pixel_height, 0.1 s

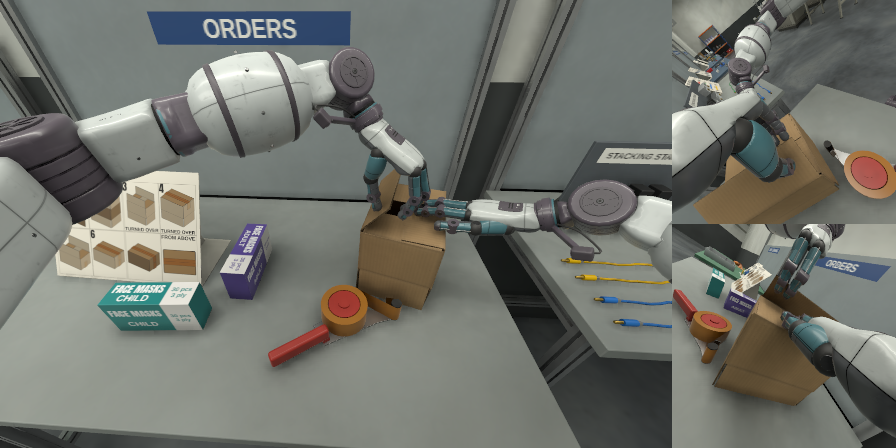R 285 419 456, -31 93 20, -79 -37 49, 34, tips 72 128 91, 38 177 119, 5 189 126. L 114 306 454, 0 100 -1, -92 0 40, 35, tips 22 -31 153, 30 -86 155, 6 -86 154. Base. Head 0 38. Camera 568, 0 61 79, 100 0 0

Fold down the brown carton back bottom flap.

R455246144498498497497t500500500i500499502m503495506 L392208255500500499485t498494499i500499500m500500500 B500500500 E501500
